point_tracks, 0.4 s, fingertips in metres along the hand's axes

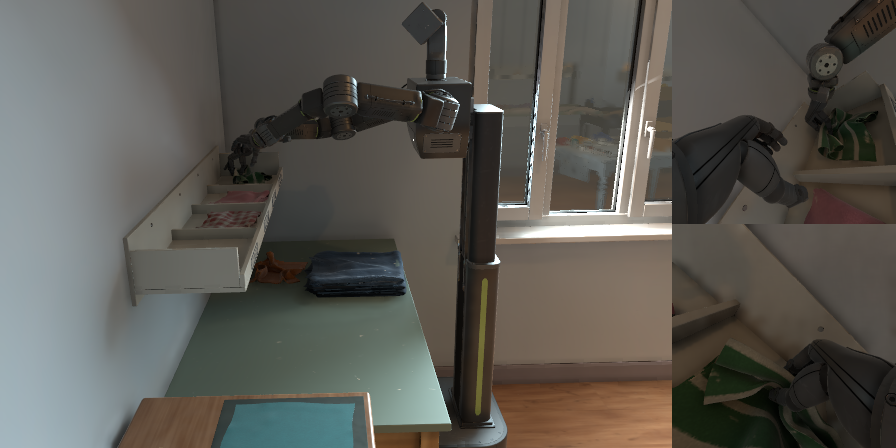R -367 -178 2181, -8 95 30, -100 -7 -3, 0, tips 14 30 105, 20 42 106, 5 41 106, -10 38 102, -24 87 86. L -294 -221 1961, -30 71 63, 56 67 -49, 56, tips 13 -5 104, 18 -74 105, 3 -74 105, -11 -74 102, -24 -76 91. Base. Camera 867, -2 -95 -31
0: (236.1, 142.3, 2.145)
1: (237.9, 174.8, 2.182)
2: (232.5, 174.4, 2.181)
3 thumb: (0.014, 0.030, 0.105)
4 index: (0.020, 0.042, 0.106)
5 middle: (0.005, 0.041, 0.106)
6 ring: (-0.010, 0.038, 0.102)
7 little: (-0.024, 0.087, 0.086)
10: (253.7, 126.5, 1.885)
11: (251.8, 163.3, 1.942)
12: (240.5, 149.1, 1.980)
13 thumb: (0.013, -0.005, 0.104)
14 index: (0.018, -0.074, 0.105)
15 middle: (0.003, -0.074, 0.105)
16 ring: (-0.011, -0.074, 0.102)
17 little: (-0.024, -0.076, 0.091)
base: (0.000, 0.000, 0.000)

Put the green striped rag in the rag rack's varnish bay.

0: (234.4, 143.4, 2.145)
1: (236.1, 175.9, 2.182)
2: (230.7, 175.5, 2.182)
3 thumb: (0.016, 0.055, 0.094)
4 index: (0.016, 0.027, 0.099)
5 middle: (0.004, 0.033, 0.101)
7 little: (-0.024, 0.087, 0.087)
10: (253.7, 126.5, 1.885)
11: (251.8, 163.3, 1.942)
12: (240.5, 149.2, 1.980)
15 middle: (0.003, -0.073, 0.105)
